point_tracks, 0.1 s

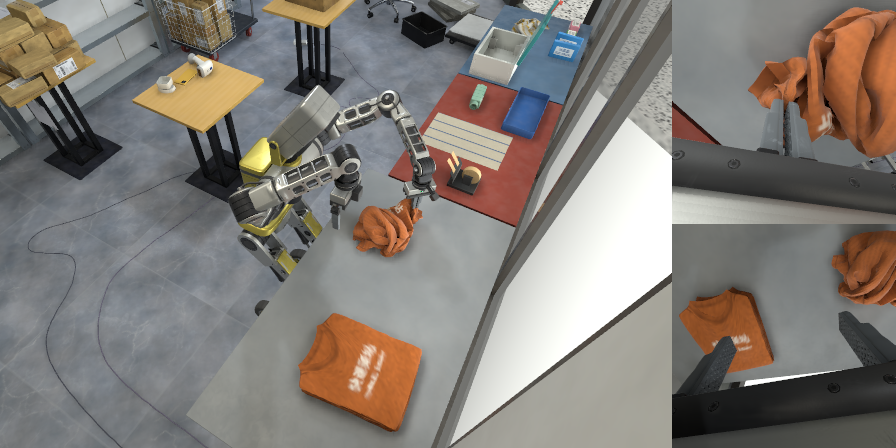R 26 -39 1218, -1 61 80, 43 -72 55, 110. L 312 -76 1626, -1 60 80, -97 20 -16, 4. Base. Camera 1391, 1 -60 -80
0: (345.1, 181.9, 1.122)
1: (334.5, 225.6, 1.182)
2: (352.9, 194.8, 1.254)
10: (419.6, 182.9, 1.531)
11: (411.4, 204.3, 1.624)
12: (417.2, 203.1, 1.628)
base: (0.000, 0.000, 0.000)

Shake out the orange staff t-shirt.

0: (345.3, 177.0, 1.107)
1: (334.5, 221.6, 1.167)
2: (353.2, 190.6, 1.239)
10: (420.4, 179.4, 1.515)
11: (412.0, 201.2, 1.609)
12: (418.2, 200.0, 1.613)
